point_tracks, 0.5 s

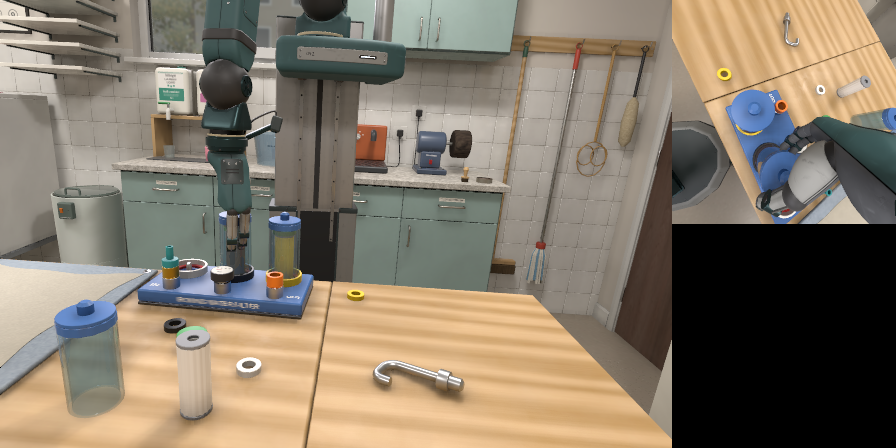R -178 2 716, -22 62 76, 20 79 -58, 66, tips 16 7 125, 22 88 125, 4 88 125. Base. Camera 325, 5 -96 -26
0: (237.6, 176.7, 0.625)
1: (233.8, 205.5, 0.741)
2: (236.6, 243.7, 0.691)
3: (0.016, 0.007, 0.125)
4: (0.022, 0.088, 0.125)
5: (0.004, 0.088, 0.125)
base: (0.000, 0.000, 0.000)

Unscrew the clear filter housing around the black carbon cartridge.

0: (254.0, 176.3, 0.640)
1: (228.7, 208.4, 0.735)
2: (242.8, 239.2, 0.703)
3: (0.015, 0.013, 0.125)
4: (0.022, 0.083, 0.125)
5: (0.004, 0.085, 0.125)
base: (0.000, 0.000, -0.001)
